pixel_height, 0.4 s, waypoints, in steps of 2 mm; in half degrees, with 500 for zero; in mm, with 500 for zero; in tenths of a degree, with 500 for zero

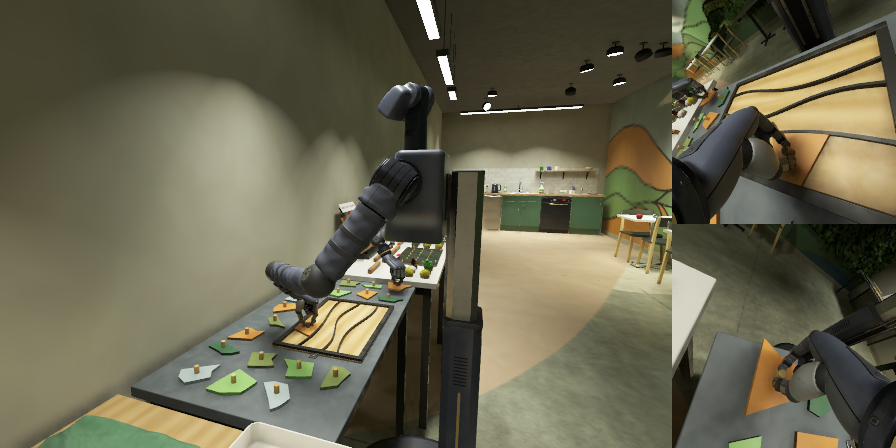R 290 505 1655, 0 100 1, 75 0 -66, 2, tips 15 34 124, 16 59 126, 6 44 70, -10 40 62, -21 39 56. L -98 522 1224, 2 100 1, -97 2 -23, 5, tips 15 -31 124, 16 -58 126, 6 -44 65, -10 -42 58, -21 -41 52. Base. Camera 1354, 0 14 99, 100 0 0

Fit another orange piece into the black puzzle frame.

R391280440500528500498t501507498i501493498m500500496r500500497l500501497 L307319422500500500513t500508500i499488500m500502504r500500502l500501502 B500500500
